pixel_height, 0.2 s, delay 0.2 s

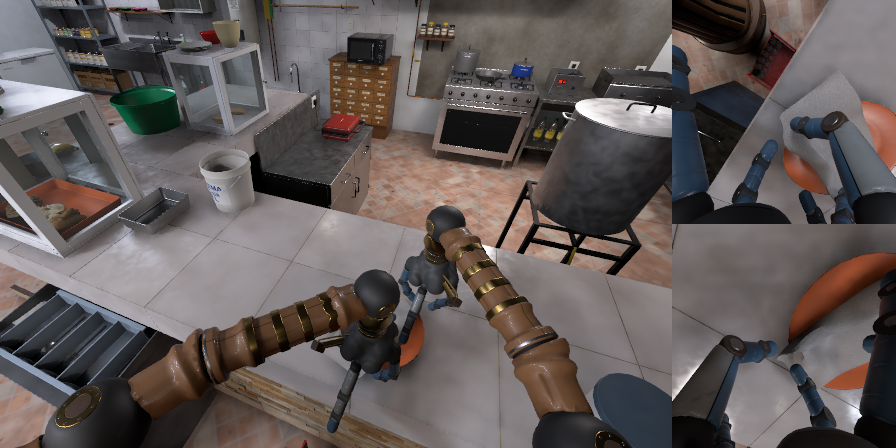R 238 708 498, 0 100 0, -85 0 53, 33, tips 0 -26 179, 146 0 157, 0 26 179, -146 0 158. L 66 709 316, 0 100 0, -85 0 53, 33, tips 0 26 179, 146 0 157, 0 -26 179, -144 0 159. Camera 771, 0 65 76, 100 1 0

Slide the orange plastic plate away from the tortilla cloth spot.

R424287121500501500501t500500500i500500500m500501500r500500500 L352352120499501499501t500501500i500500500m500500500r497500498
